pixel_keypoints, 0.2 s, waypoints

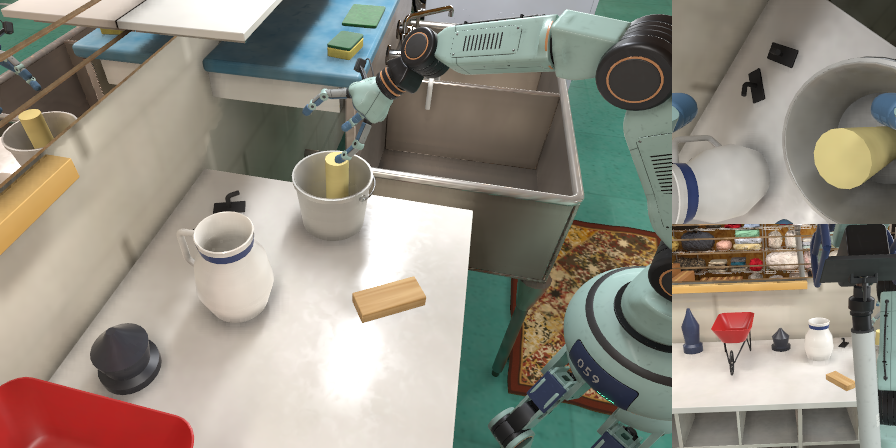R -8 -195 1036, -69 46 56, 71 56 42, 118, tips 0 -67 147, 58 34 146, -58 33 146. Camera 832, -1 -72 -69

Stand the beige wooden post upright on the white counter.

R544308480478333478522390477t500506500i492495500m508495500
